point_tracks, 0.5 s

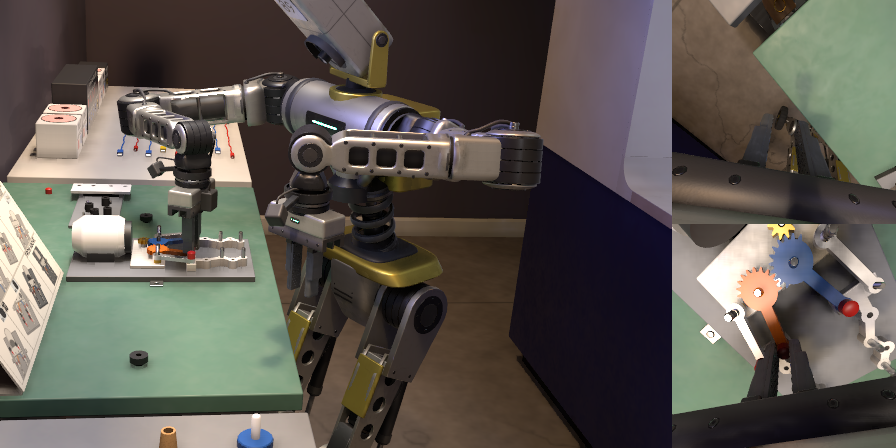R -273 40 1638, -7 94 33, 26 -31 92, 14. L -50 90 1295, -7 94 33, -74 -27 62, 26. Base. Camera 1547, 7 -94 -33
0: (191.3, 183.4, 1.598)
1: (186.5, 247.0, 1.623)
2: (193.9, 241.2, 1.654)
10: (306.3, 207.3, 1.255)
11: (290.7, 278.6, 1.309)
12: (312.7, 288.4, 1.280)
base: (0.000, 0.000, 0.000)

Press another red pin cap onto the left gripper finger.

0: (191.3, 183.4, 1.598)
1: (184.8, 248.4, 1.616)
2: (195.5, 239.9, 1.661)
10: (306.3, 207.3, 1.255)
11: (290.6, 278.6, 1.309)
12: (312.6, 288.4, 1.280)
